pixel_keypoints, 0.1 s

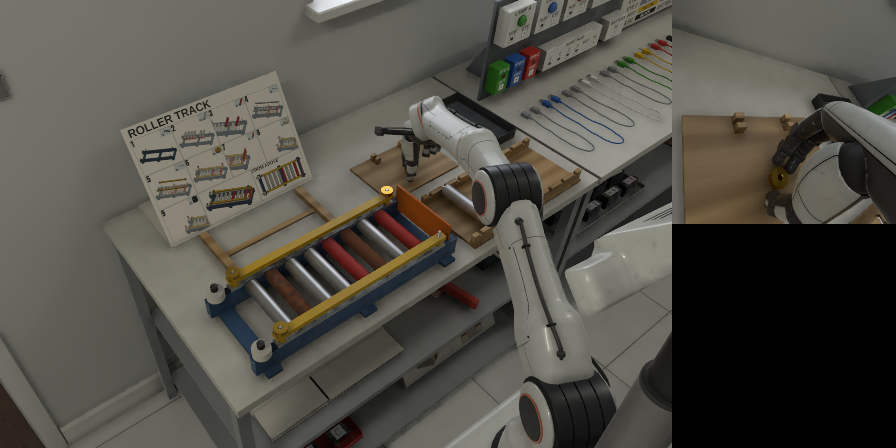R 201 -150 1697, 0 71 70, 9 -70 71, 35, tips 21 39 176, 34 95 178, 9 95 178, -14 59 85, -31 57 78. Base. Camera 1106, 0 -72 -70

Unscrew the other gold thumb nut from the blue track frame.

R576355487572421486573399490t500497501i500500500m500500500r500499507l500500502 B500500500
